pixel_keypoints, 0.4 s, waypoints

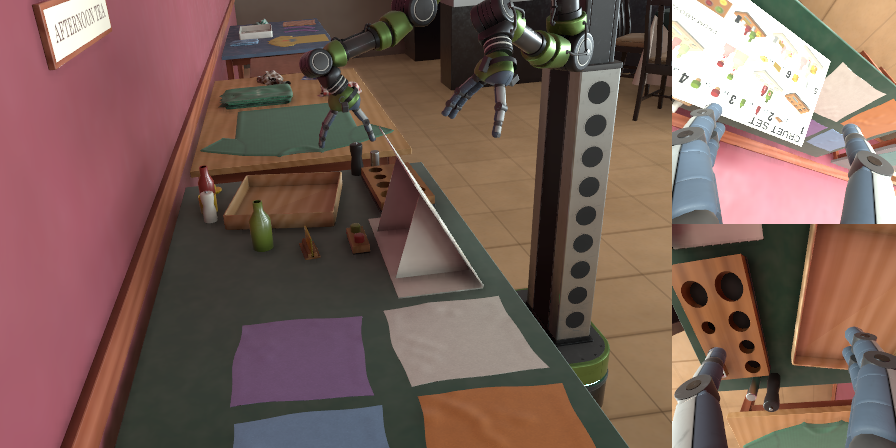R 31 -244 1816, 7 90 43, -99 12 -7, 126, tips 0 -75 146, 12 74 147, -12 74 147. L 298 -226 1374, -36 90 24, 53 41 -74, 126, tips 0 75 145, 12 -74 147, -12 -74 147. Base. Camera 743, -7 -90 -42

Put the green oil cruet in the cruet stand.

R507311499 L658267500 B508582500
